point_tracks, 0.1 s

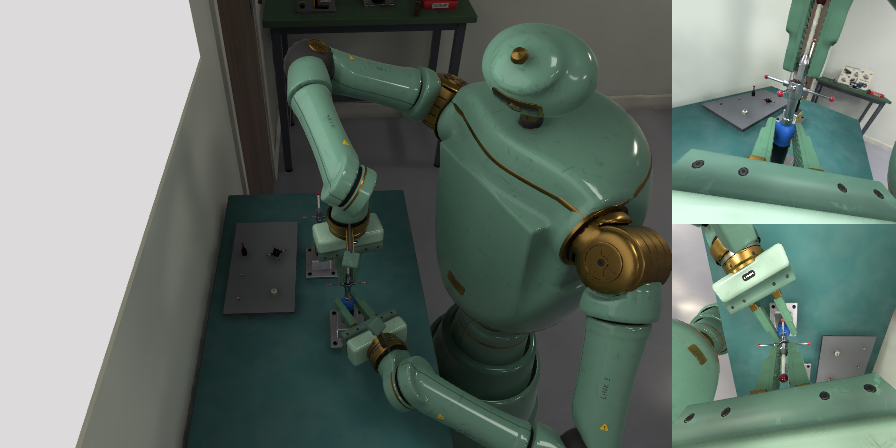R 21 90 934, 1 71 70, -97 19 -18, 12. L 22 150 991, -48 -54 69, 87 -35 34, 24. Base. Camera 895, -1 -71 -70
0: (347.0, 225.9, 0.850)
1: (355.0, 271.2, 0.937)
2: (338.0, 274.9, 0.931)
10: (380.4, 345.1, 0.908)
11: (356.2, 296.8, 0.999)
12: (336.5, 305.9, 0.984)
base: (0.000, 0.000, 0.000)

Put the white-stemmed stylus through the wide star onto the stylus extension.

0: (346.9, 226.3, 0.850)
1: (358.7, 270.7, 0.938)
2: (334.2, 276.0, 0.930)
10: (380.2, 345.2, 0.908)
11: (350.8, 299.4, 0.995)
12: (341.6, 303.6, 0.988)
